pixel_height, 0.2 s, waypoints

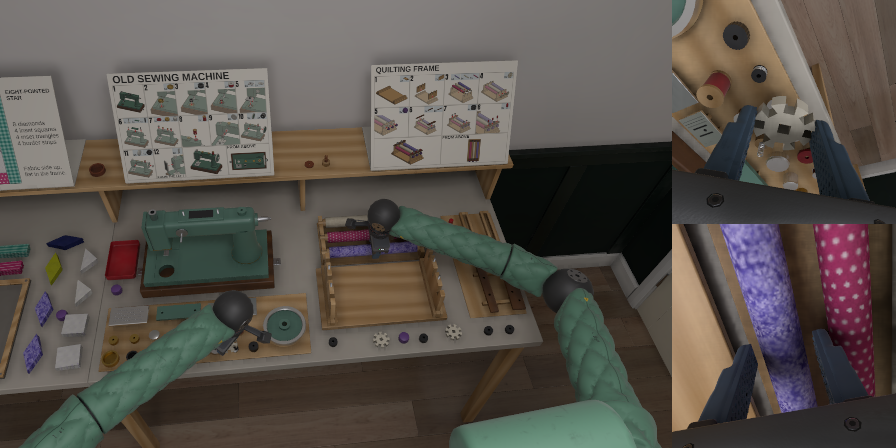R 169 1343 973, -2 98 19, -11 -19 97, 46. L -221 1265 613, -18 98 11, -52 0 -85, 44. Base. Camera 1391, 3 78 62, 100 -4 0

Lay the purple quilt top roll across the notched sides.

R372249036500500500500 L227341126500500500490 B500500499
